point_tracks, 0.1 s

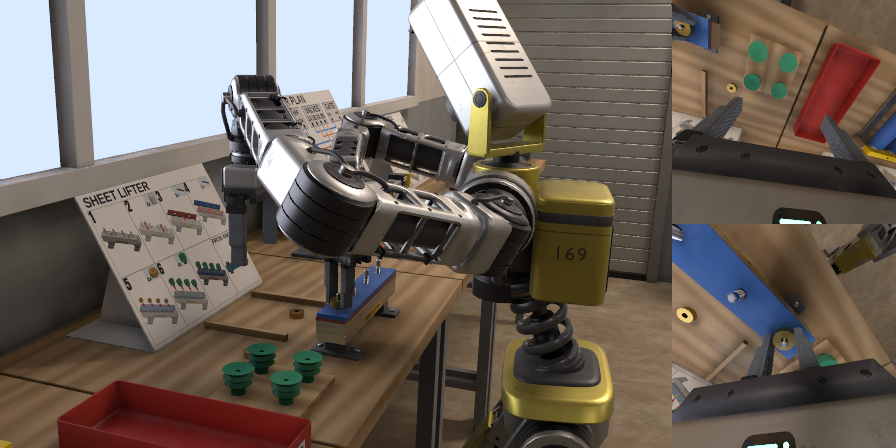R 5 128 1266, -2 97 23, 63 19 -75, 29. L -115 31 1046, -2 97 24, -26 22 -94, 110. Base. Camera 526, 2 -97 -24
0: (339.2, 229.5, 1.238)
1: (329.2, 293.2, 1.284)
2: (347.1, 300.7, 1.247)
10: (253.6, 161.3, 1.017)
11: (236.5, 256.8, 0.985)
12: (270.2, 233.9, 1.106)
base: (0.000, 0.000, 0.000)

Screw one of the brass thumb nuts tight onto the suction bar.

0: (339.6, 229.6, 1.237)
1: (334.5, 293.9, 1.281)
2: (342.2, 300.4, 1.249)
10: (253.7, 161.3, 1.017)
11: (236.6, 256.8, 0.985)
12: (270.3, 233.9, 1.107)
